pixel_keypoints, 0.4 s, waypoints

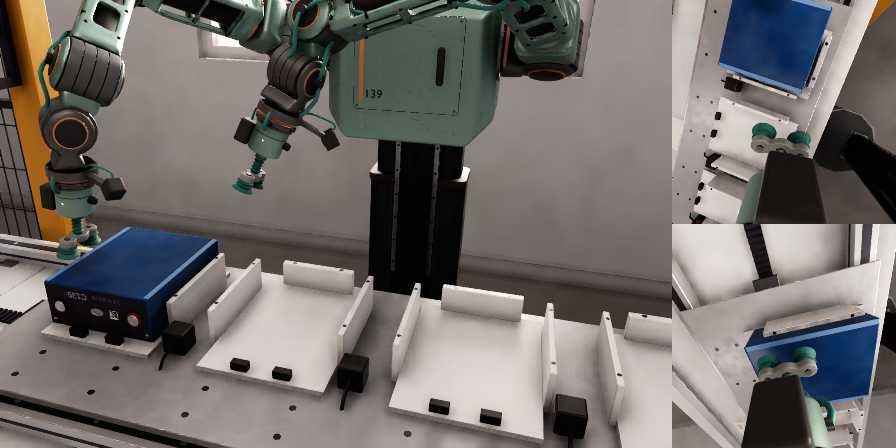R -388 36 879, -10 90 43, 28 -39 88, 40. L -137 -58 904, -42 86 30, 22 -22 95, 40. Camera 489, 0 -91 -40

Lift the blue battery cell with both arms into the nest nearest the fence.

R242346511235470511261449510 L442338500
